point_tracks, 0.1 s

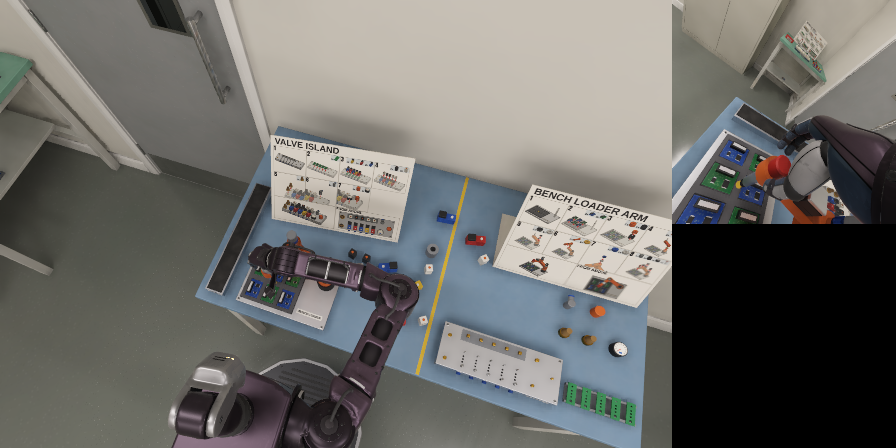R -197 124 1152, 3 41 91, -85 -47 24, 40, tips 13 13 105, 20 66 105, 5 66 105, -8 34 53, -18 33 48. Base. Camera 2076, -3 -41 -91
0: (254.9, 252.9, 1.042)
1: (272.6, 273.3, 1.144)
2: (254.9, 262.5, 1.159)
3: (0.013, 0.013, 0.105)
4: (0.020, 0.066, 0.105)
5: (0.005, 0.066, 0.105)
6: (-0.008, 0.034, 0.053)
7: (-0.018, 0.033, 0.048)
base: (0.000, 0.000, 0.000)

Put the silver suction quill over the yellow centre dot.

0: (253.8, 251.1, 1.031)
1: (271.8, 271.9, 1.133)
2: (253.9, 261.0, 1.147)
6: (-0.008, 0.034, 0.054)
7: (-0.018, 0.033, 0.049)
